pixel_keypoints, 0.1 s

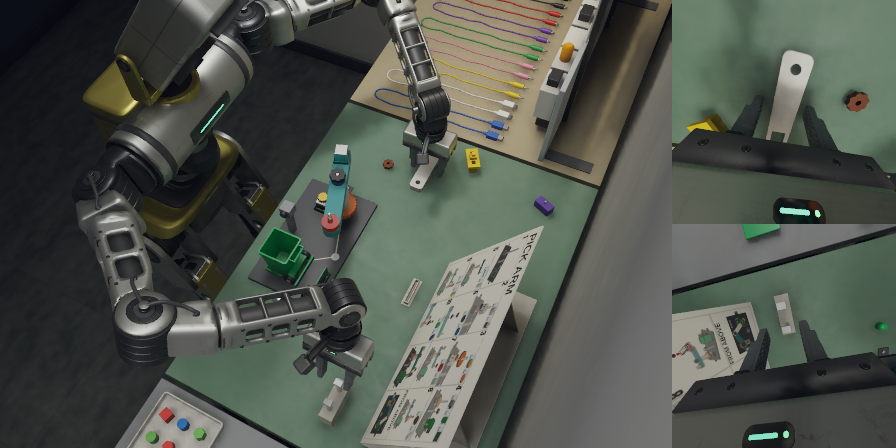R -1 268 1129, -5 71 71, -88 -37 30, 42. L 214 -135 1501, 7 53 85, -87 -38 31, 56. Base. Camera 1231, -7 -53 -85

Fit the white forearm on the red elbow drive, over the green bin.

R502666500 L593363499583408495597416504 B500500500
